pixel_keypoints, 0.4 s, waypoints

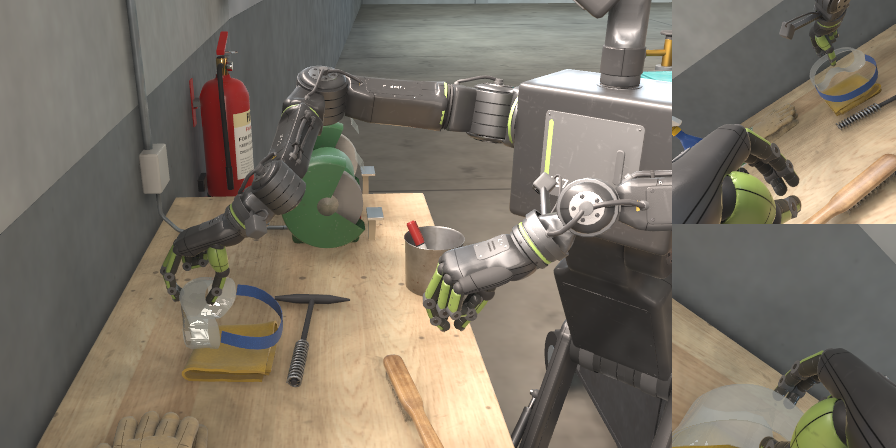R -225 109 1132, -19 91 38, -98 -17 -6, 35, tips 16 19 124, 24 70 125, 7 69 126, -10 42 56, -22 42 51. L 149 121 919, -18 85 49, 98 17 8, 6, tips 15 -36 125, 24 -57 125, 6 -57 125, -10 -40 66, -22 -39 60. Camera 648, -2 -92 -38

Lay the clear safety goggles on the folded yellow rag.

R367506502371612501346605502t501519496i499492498m500490497r500500500l500500500 L641521501626641501603635501t500500500m500499500r500499499l500500500
